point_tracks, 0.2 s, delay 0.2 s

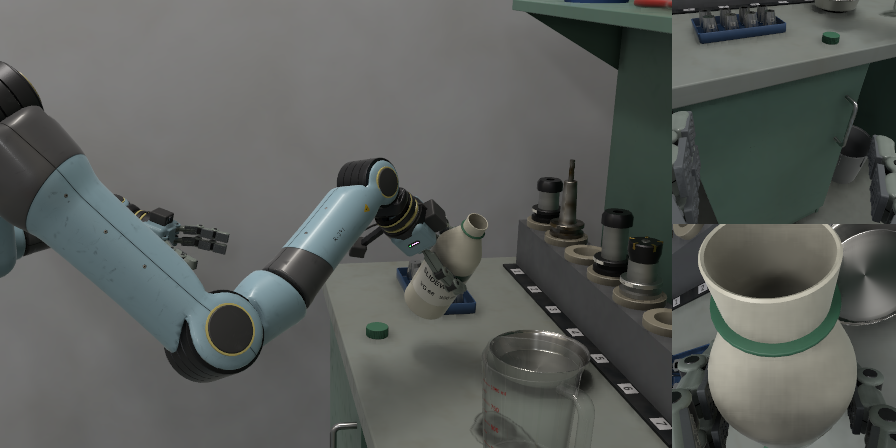R 184 68 1273, 61 53 58, 2 73 -68, 69. L -239 59 1613, 91 34 -23, -34 28 -90, 104. Camera 599, 0 -96 -29
0: (411.7, 225.8, 1.203)
1: (452.4, 245.5, 1.304)
2: (459.1, 290.5, 1.243)
10: (158.0, 232.5, 1.641)
11: (195.9, 264.0, 1.557)
12: (226.0, 243.9, 1.669)

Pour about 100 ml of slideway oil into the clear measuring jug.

0: (433.4, 230.8, 1.169)
1: (486.2, 259.1, 1.249)
2: (477.2, 302.0, 1.201)
10: (157.8, 232.4, 1.641)
11: (195.8, 263.9, 1.557)
12: (225.9, 243.8, 1.669)
